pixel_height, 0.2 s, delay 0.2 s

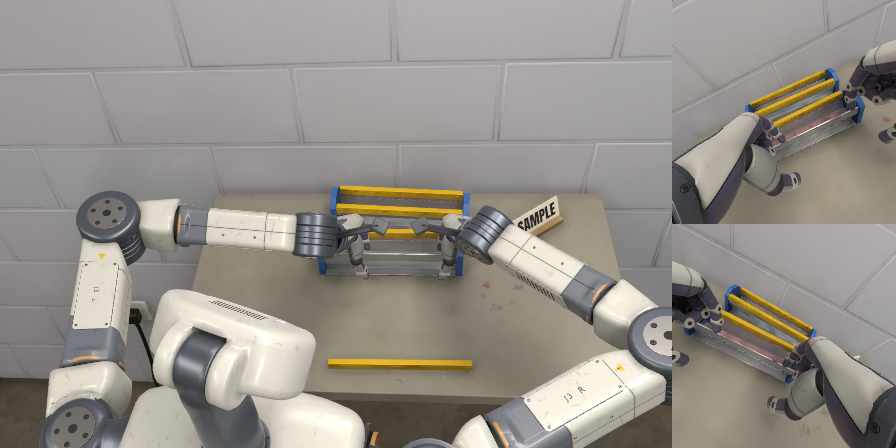R 114 1050 877, -25 97 2, 8 0 100, 33, tips 15 13 124, 15 80 125, 7 43 72, -10 41 63, -22 40 56. L -28 1050 888, 27 96 -1, -7 1 -100, 33, tips 15 -13 125, 15 -80 125, 7 -43 72, -10 -41 62, -21 -38 57. Camera 1155, -6 73 68, 100 8 0

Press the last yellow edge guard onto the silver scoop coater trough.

R442314096500499501501t500500500i500500500m500500502r500500503l501500503 L359313096499499501501t500500500i500499500m500500502r500500503l500500502
